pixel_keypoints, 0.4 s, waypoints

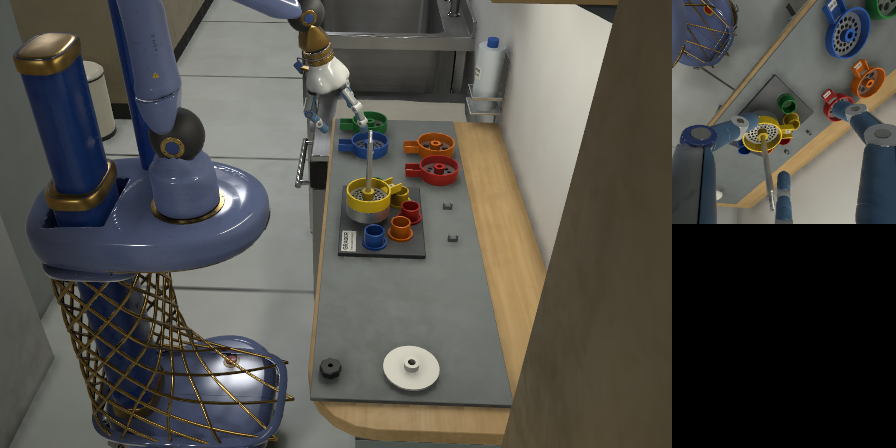R 13 -226 1413, 29 73 62, 93 -35 -2, 101, tips 0 -41 147, 59 34 146, -59 33 147. Base. Camera 1742, 0 -80 -60

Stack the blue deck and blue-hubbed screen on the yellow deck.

R507295609500373601539338619t500500500i501501500m500500500 B500500500
